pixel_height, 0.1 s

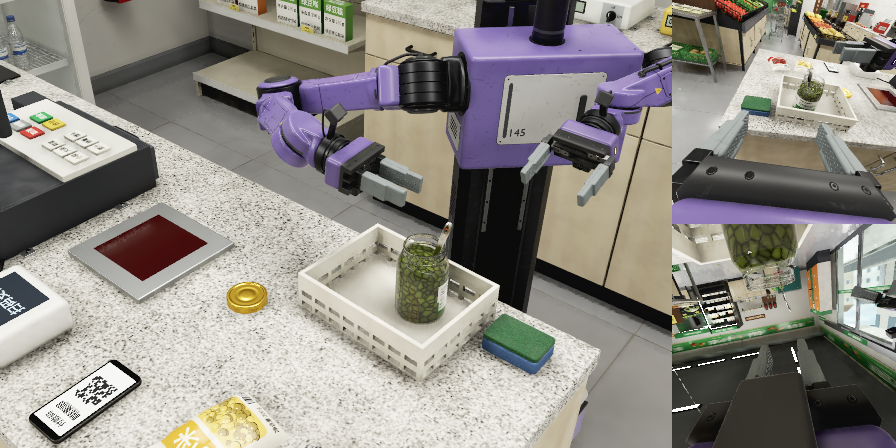R 103 589 958, 80 11 -59, 59 0 81, 37. L 357 633 1042, -64 39 -66, -72 0 69, 94. Camera 815, 0 56 83, 100 1 0

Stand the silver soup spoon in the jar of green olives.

R400172251500500500540 L554184182500500500500
